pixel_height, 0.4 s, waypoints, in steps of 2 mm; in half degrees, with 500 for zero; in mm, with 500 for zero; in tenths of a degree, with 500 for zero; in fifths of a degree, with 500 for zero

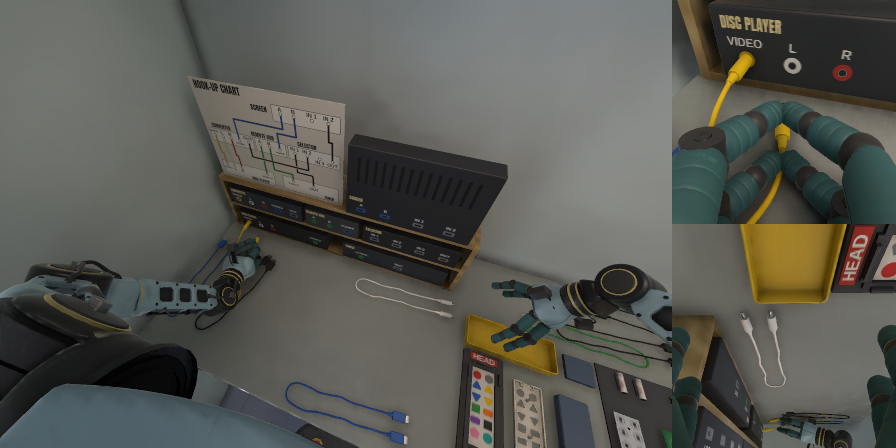R 375 598 254, -47 87 18, -36 0 -93, 112, tips 19 -66 131, 19 66 131, -19 66 131, -19 -66 131. L -263 693 510, 10 31 95, 99 0 -11, 0, tips 19 4 133, 19 -6 133, -19 -8 132, -19 4 133. Base. Head 26 49. Camera 1520, 0 75 66, 100 0 0

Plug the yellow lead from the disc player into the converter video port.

R502313461i500500500r500500500 L251246414500499500502t500507498i500495497m500496498r500507499 B501500500 E500500
